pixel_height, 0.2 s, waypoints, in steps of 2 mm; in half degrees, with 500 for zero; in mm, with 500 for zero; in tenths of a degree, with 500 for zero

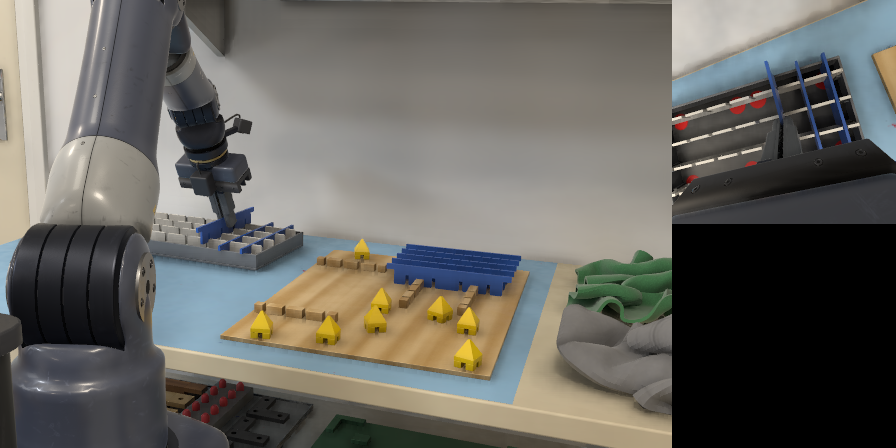R -179 313 1328, 17 91 38, 92 -1 -39, 3. Base. Camera 1171, 0 23 97, 100 -2 0

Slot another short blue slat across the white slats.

R226221426500500500497 B500500500
